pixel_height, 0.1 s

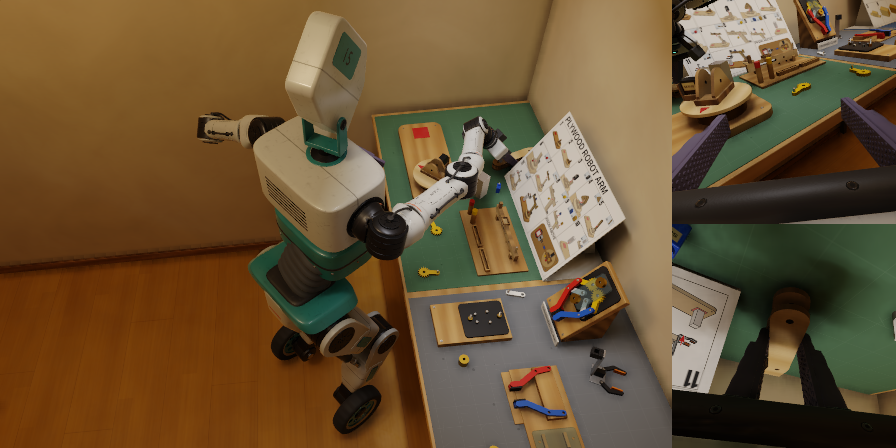R 518 1379 1385, 59 77 26, -40 0 91, 31. L 45 1327 1272, 84 18 -51, -51 0 -86, 128. Base. Camera 1407, -4 77 63, 100 5 0

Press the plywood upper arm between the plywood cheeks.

R509154044500500500469 L370176080 B500500500
